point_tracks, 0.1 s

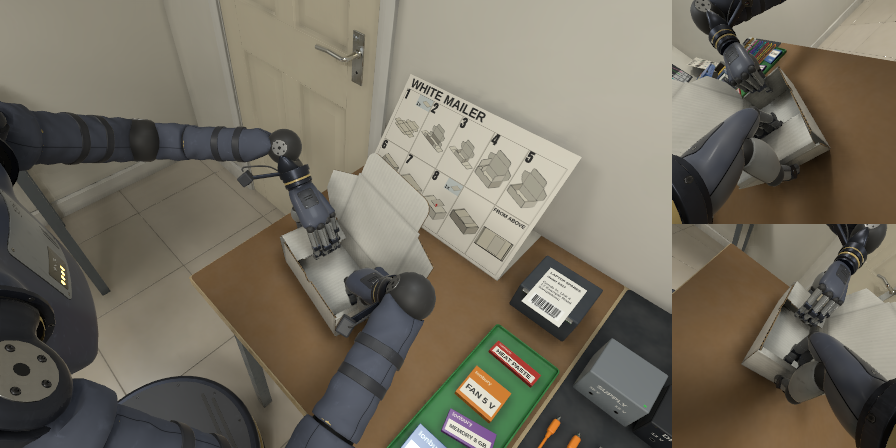R 47 170 823, 1 65 76, -50 -66 56, 0, tips 16 36 121, 17 54 121, 6 46 61, -10 43 56, -22 41 51. L -55 46 933, 5 72 69, -53 -57 63, 46, tips 16 -16 124, 21 -79 125, 4 -75 124, -12 -82 122, -27 -90 109. Base. Camera 1569, 1 -67 -75
0: (361.3, 276.1, 0.731)
1: (361.5, 313.6, 0.817)
2: (356.1, 305.7, 0.829)
3: (0.016, 0.036, 0.121)
4: (0.017, 0.054, 0.121)
5: (0.006, 0.046, 0.061)
6: (-0.010, 0.043, 0.056)
7: (-0.022, 0.041, 0.051)
10: (305.1, 202.7, 0.850)
11: (302.9, 234.8, 0.953)
12: (317.8, 252.6, 0.912)
13: (0.016, -0.016, 0.124)
14: (0.021, -0.079, 0.125)
15: (0.004, -0.075, 0.124)
16: (-0.012, -0.082, 0.122)
17: (-0.027, -0.090, 0.109)
base: (0.000, 0.000, 0.000)

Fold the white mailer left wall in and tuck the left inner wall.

0: (363.0, 285.3, 0.747)
1: (361.5, 321.9, 0.832)
2: (356.2, 314.0, 0.843)
3: (0.020, 0.065, 0.107)
4: (0.021, 0.032, 0.110)
5: (0.006, 0.045, 0.063)
6: (-0.010, 0.043, 0.055)
7: (-0.021, 0.041, 0.051)
10: (306.1, 206.7, 0.865)
11: (305.7, 240.8, 0.962)
12: (316.3, 253.4, 0.931)
13: (0.019, -0.050, 0.115)
14: (0.020, -0.059, 0.122)
15: (0.004, -0.071, 0.124)
16: (-0.013, -0.077, 0.122)
17: (-0.027, -0.084, 0.110)
